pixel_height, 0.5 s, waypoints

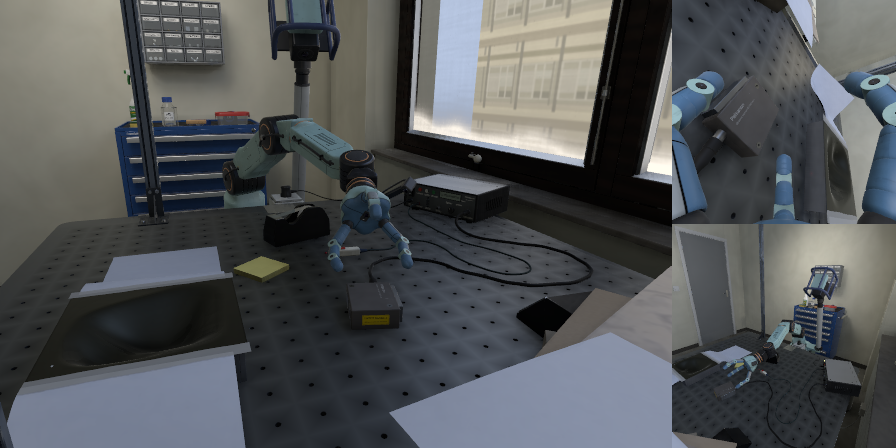R 60 241 635, 7 30 -95, -86 -46 -21, 115, tips 0 -66 147, 57 33 147, -56 32 147. Camera 338, 0 30 95, 100 0 0

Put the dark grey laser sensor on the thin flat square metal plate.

R372282051500500501501t500500500i500500500m500500500
